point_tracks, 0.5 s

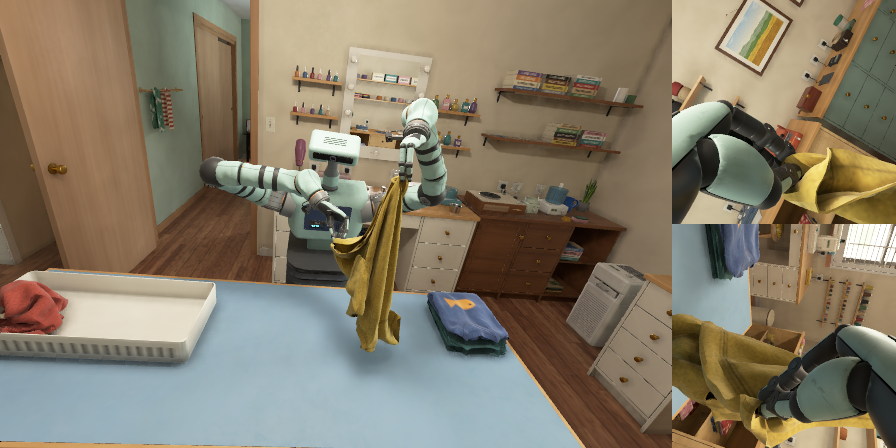R 3 45 864, 0 91 -41, 100 3 6, 0, tips 13 34 106, 20 40 105, 6 41 107. L 161 -107 695, -7 100 0, 32 2 95, 0, tips 15 -42 100, 19 -50 106, 4 -41 103. Base. Camera 1514, 11 -91 -41
0: (336.1, 201.7, 0.914)
1: (332.5, 238.6, 0.864)
2: (339.5, 238.8, 0.865)
3: (0.013, 0.034, 0.106)
4: (0.020, 0.040, 0.105)
5: (0.006, 0.041, 0.107)
10: (408.7, 124.8, 0.695)
11: (405.4, 177.4, 0.705)
12: (404.5, 176.0, 0.686)
13: (0.015, -0.042, 0.100)
14: (0.019, -0.050, 0.106)
15: (0.004, -0.041, 0.103)
base: (0.000, 0.000, 0.000)

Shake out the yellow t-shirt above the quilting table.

0: (326.0, 187.4, 0.894)
1: (321.1, 225.3, 0.852)
2: (328.2, 225.6, 0.853)
3: (0.015, 0.058, 0.096)
4: (0.016, 0.029, 0.100)
5: (0.004, 0.032, 0.102)
10: (409.1, 125.0, 0.716)
11: (405.4, 176.3, 0.730)
12: (405.1, 175.2, 0.710)
13: (0.018, -0.068, 0.082)
14: (0.016, -0.021, 0.090)
15: (0.004, -0.034, 0.098)
